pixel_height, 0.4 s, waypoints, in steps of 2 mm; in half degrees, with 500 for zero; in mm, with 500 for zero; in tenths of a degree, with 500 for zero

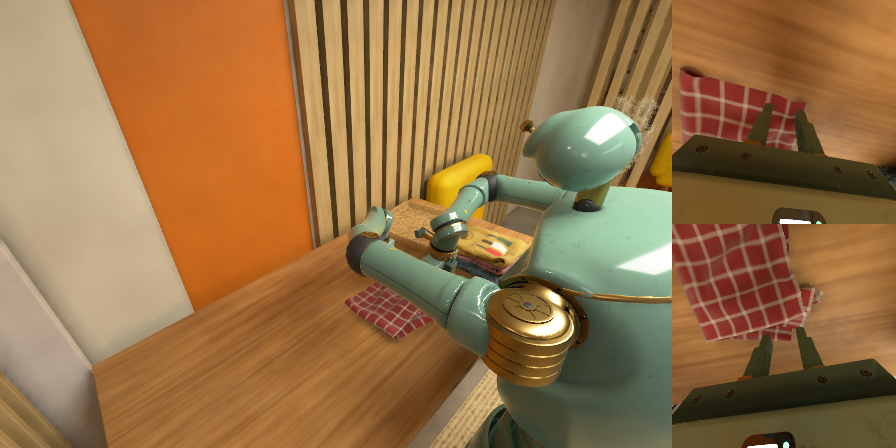R 236 620 693, -9 99 10, 73 0 68, 34. L 100 674 821, 1 100 2, 72 -2 70, 32. Base. Camera 1477, -3 50 87, 100 6 0

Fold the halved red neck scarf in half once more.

R430284429 L381276391494498506504 B500500500
